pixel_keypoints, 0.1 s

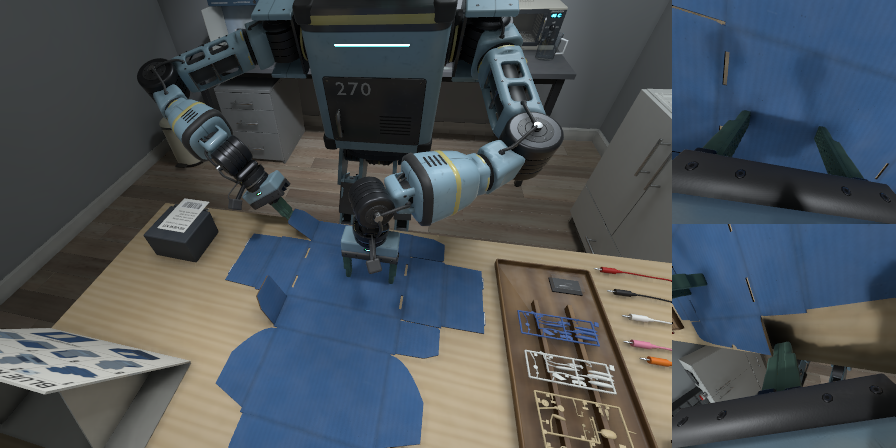R -113 -17 836, 60 67 44, -75 29 59, 0. L 76 111 721, 6 72 69, -97 -12 21, 84. Base. Camera 602, -7 -71 -70

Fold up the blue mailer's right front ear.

R433428463466480472461483472 L533522511509570511558582509 B500500500
